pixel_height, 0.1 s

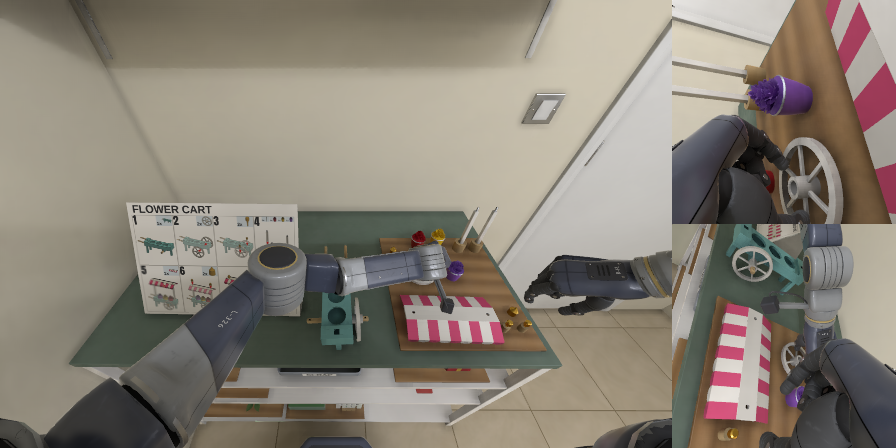R 409 417 237, 7 99 15, -90 0 44, 25, tips 15 19 124, 15 75 125, 7 43 74, -10 40 66, -21 39 60. L 257 563 444, -20 85 49, -93 0 -38, 27, tips 15 -17 124, 15 -75 126, 6 -44 74, -10 -41 66, -21 -39 59. Base. Head 0 41. Camera 605, 0 66 75, 100 0 0

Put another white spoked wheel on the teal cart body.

R547303187t500500500i500500500m500500500r500500500l499499500 L420266038500500500487t500494499i501508499m500500499r500500499l500499499 B500500500
